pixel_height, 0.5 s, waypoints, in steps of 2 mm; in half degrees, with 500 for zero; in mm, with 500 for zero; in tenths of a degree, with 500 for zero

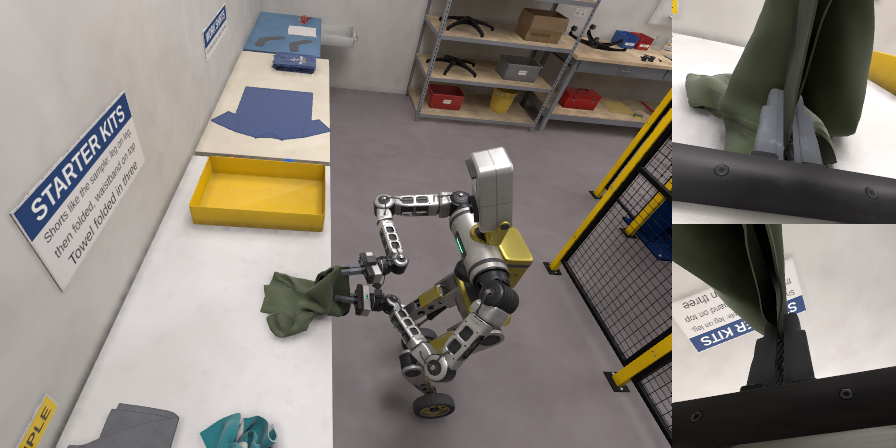R 133 996 822, -97 -1 -25, 25 -7 -97, 3. L 127 1138 817, -99 -12 2, 2 2 100, 4. Base. Camera 2010, 7 68 73, 99 -11 0

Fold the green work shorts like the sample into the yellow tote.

R342268502475500495497 L336301435472499499501 B500500500
